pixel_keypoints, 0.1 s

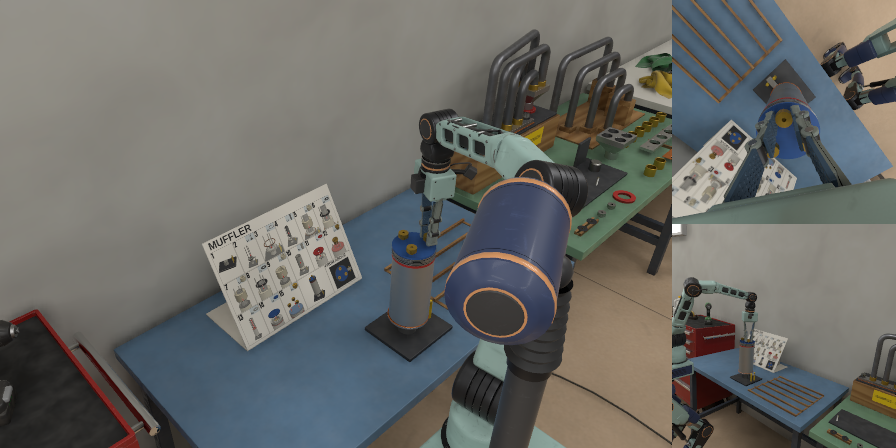R 222 23 1434, 1 82 57, 30 54 -79, 23. Base. Camera 1144, 0 -82 -57

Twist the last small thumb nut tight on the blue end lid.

R595450500591507498591519503 B500500500
